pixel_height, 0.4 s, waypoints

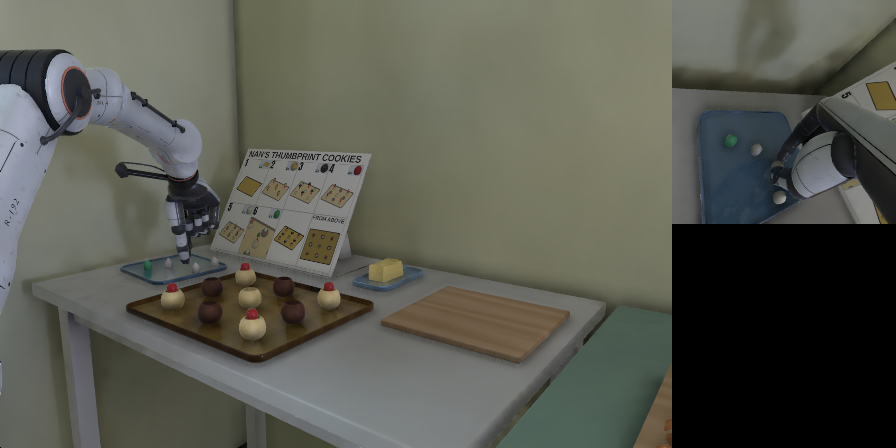R -349 301 1207, 0 100 0, -8 0 100, 0, tips 21 52 176, 22 82 177, 9 62 95, -14 58 84, -30 58 76. Base. Camera 343, 0 19 98, 100 1 0

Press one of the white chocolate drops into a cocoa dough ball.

R194237088496501500500t502510497i502491497m500501495r500501497l500501497 B500500500
